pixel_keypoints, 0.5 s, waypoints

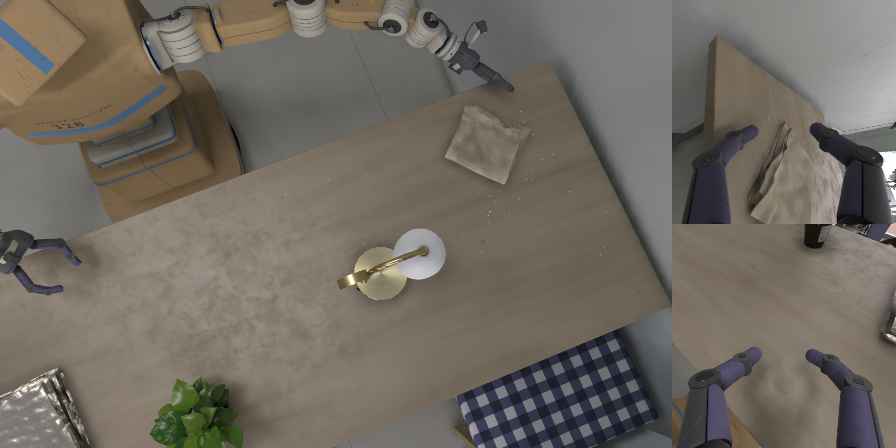R -592 110 1097, 62 47 63, -51 85 -14, 50, tips 0 -33 146, 0 33 146. L 394 -330 1191, 84 48 25, 6 39 -92, 59, tips 0 38 146, 0 -38 147. Camera 1937, 0 -17 -99

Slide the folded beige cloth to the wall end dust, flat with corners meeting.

R175537500241551500220596500t500500500i500500500 L614282481651340504652307480t500500500i500500500
